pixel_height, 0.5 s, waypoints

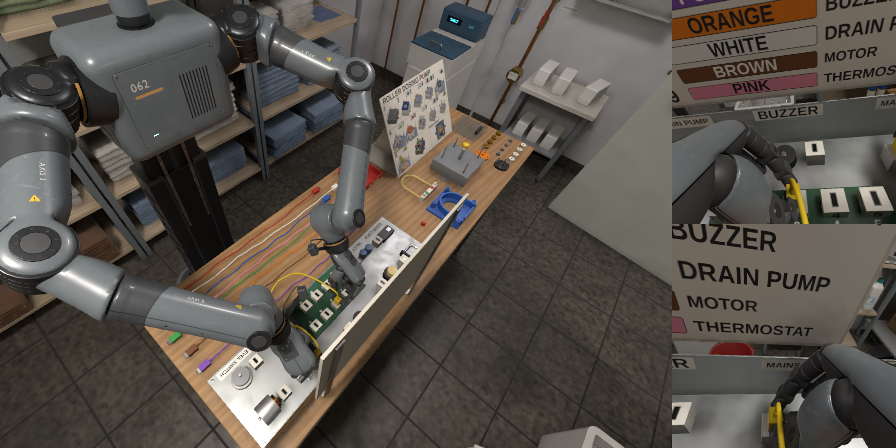R 10 804 220, 33 90 27, 41 12 -90, 0, tips 15 35 123, 25 59 125, 6 45 63, -14 42 56. L 70 803 368, -25 90 -36, -92 -11 37, 1, tips 16 -34 123, 25 -59 125, 6 -45 63, -14 -42 56. Base. Camera 858, 6 79 60, 100 -8 0

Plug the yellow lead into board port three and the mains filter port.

R314353057500500502501t505525489i498475488m500500500r500499501 L339295058502500500499t504474490i498526487m500500500r500500500 B500500500
